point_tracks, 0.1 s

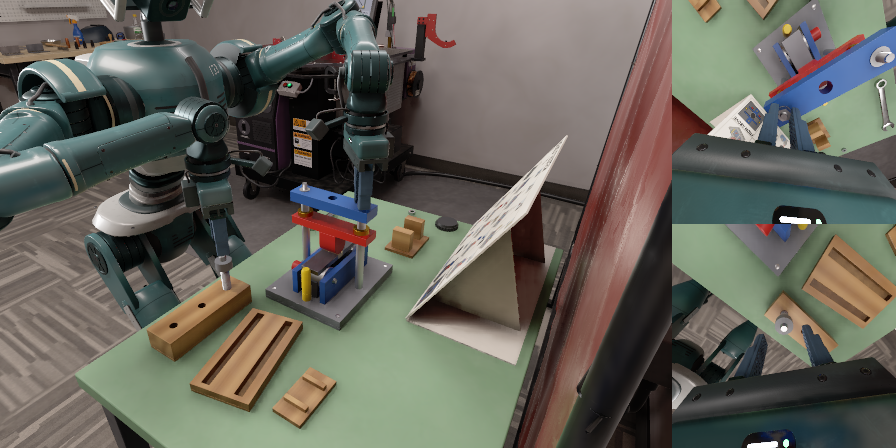R -201 27 724, -1 87 49, 38 46 -80, 50. L 45 -43 721, -1 87 49, -19 -48 85, 16. Base. Camera 522, 1 -87 -49
0: (209.3, 174.6, 0.665)
1: (216.0, 229.3, 0.752)
2: (222.3, 249.1, 0.696)
10: (364.5, 130.1, 0.663)
11: (358.8, 193.9, 0.737)
12: (364.0, 203.0, 0.706)
base: (0.000, 0.000, 0.000)

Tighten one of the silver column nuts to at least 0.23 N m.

0: (209.5, 174.5, 0.665)
1: (216.1, 229.3, 0.752)
2: (222.4, 249.1, 0.696)
10: (365.1, 130.1, 0.663)
11: (361.8, 195.8, 0.730)
12: (362.0, 200.9, 0.713)
